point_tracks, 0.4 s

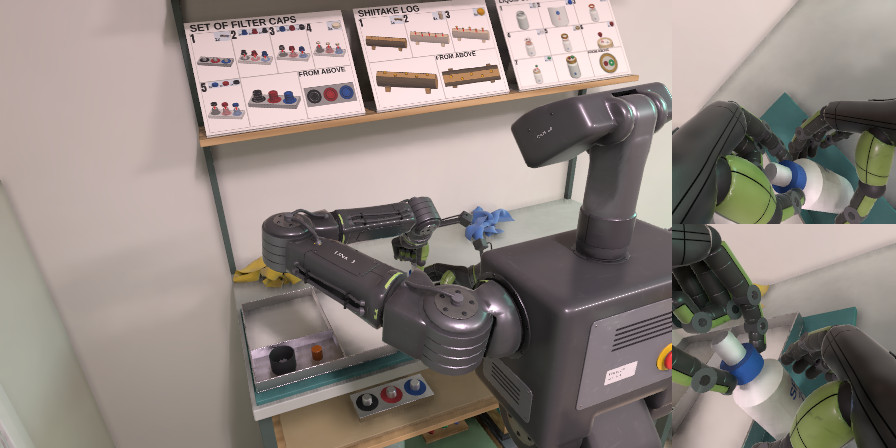R 209 173 1084, -82 57 -3, -29 -38 88, 78, tips 15 0 124, 21 93 125, 4 93 125, -12 94 121, -28 95 107. L 199 118 1057, 8 91 40, 8 39 -91, 13, tips 14 -27 124, 17 -66 125, 6 -45 63, -10 -43 56, -22 -42 51. Base. Camera 699, -9 -91 -41
0: (455.4, 263.9, 1.087)
1: (426.5, 301.5, 1.041)
2: (408.6, 281.6, 1.127)
3: (0.015, 0.000, 0.124)
4: (0.021, 0.093, 0.125)
5: (0.004, 0.093, 0.125)
6: (-0.012, 0.094, 0.121)
7: (-0.028, 0.095, 0.107)
10: (415.1, 226.8, 1.009)
11: (417.3, 274.2, 1.042)
12: (413.8, 267.6, 1.072)
13: (0.014, -0.027, 0.124)
14: (0.017, -0.066, 0.125)
15: (0.006, -0.045, 0.063)
16: (-0.010, -0.043, 0.056)
17: (-0.022, -0.042, 0.051)
base: (0.000, 0.000, 0.000)

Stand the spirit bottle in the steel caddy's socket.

0: (462.6, 259.9, 1.088)
1: (434.5, 297.9, 1.039)
2: (415.1, 277.2, 1.130)
3: (0.015, -0.003, 0.124)
4: (0.021, 0.095, 0.125)
5: (0.004, 0.096, 0.125)
6: (-0.012, 0.097, 0.121)
7: (-0.028, 0.096, 0.107)
10: (414.3, 220.7, 1.001)
11: (415.8, 267.3, 1.040)
12: (413.7, 263.4, 1.058)
13: (0.018, -0.048, 0.117)
14: (0.019, -0.046, 0.118)
15: (0.006, -0.044, 0.063)
17: (-0.021, -0.041, 0.052)
